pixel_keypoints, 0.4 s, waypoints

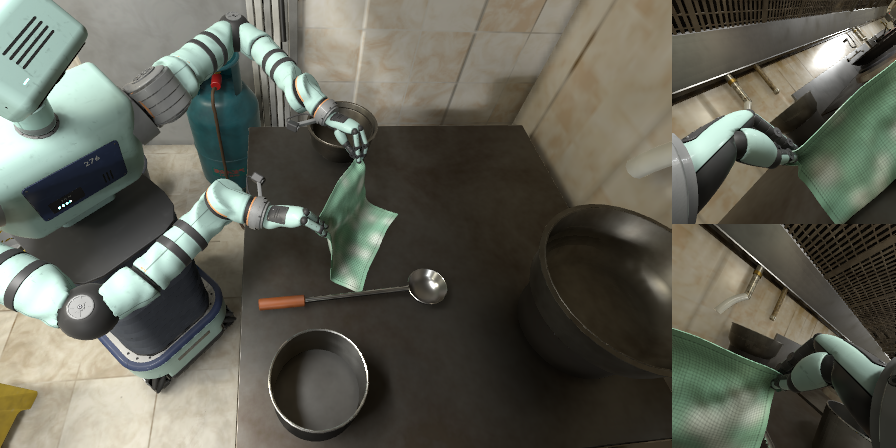R -28 9 797, 72 36 59, 63 0 -77, 0, tips 11 33 106, 18 40 105, 3 41 106. L 54 -155 920, 38 84 38, -73 2 68, 0, tips 13 -35 105, 20 -41 105, 4 -36 104. Camera 1613, 7 -59 -81

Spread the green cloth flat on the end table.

R417477568457515565462515568t503521492i498488495m501492496 L479347562495416559500415560t502482493i496512494m500504498
